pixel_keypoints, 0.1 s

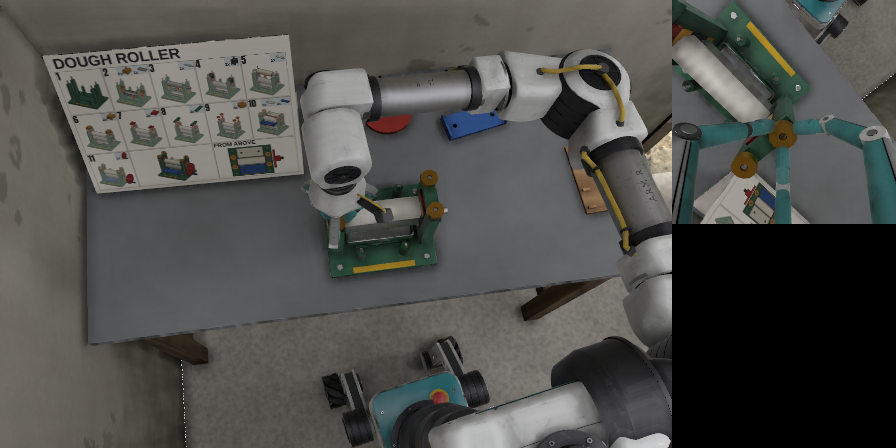R 3 -3 1054, 1 31 95, -91 40 -13, 22, tips 0 -17 197, 13 9 197, -17 8 197. Base. Camera 1179, 0 -31 -95

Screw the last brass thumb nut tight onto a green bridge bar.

R500459500514488500487505499t498525491i462486481m543477476
